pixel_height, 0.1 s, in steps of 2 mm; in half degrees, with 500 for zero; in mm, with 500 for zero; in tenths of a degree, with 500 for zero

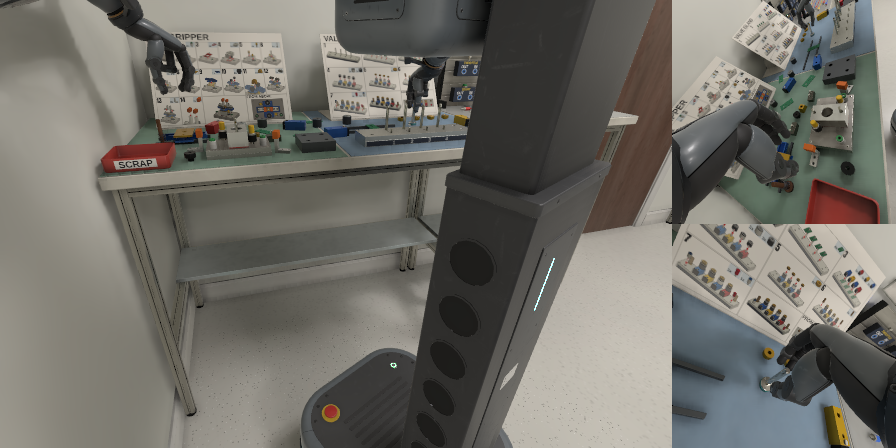R 258 191 1163, -1 100 9, -8 -9 99, 28, tips 17 25 124, 25 69 125, 6 69 124, -13 40 67. L -362 98 820, 0 100 0, -53 0 -85, 36, tips 16 -21 124, 26 -73 124, 6 -73 125, -13 -40 67. Base. Camera 1104, 0 48 88, 100 -1 0

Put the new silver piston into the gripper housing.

R413105456500500500493t500504500i500495500m500496500r500500499 L173085503500500500499t500500500i500500500r500500500 B500500500
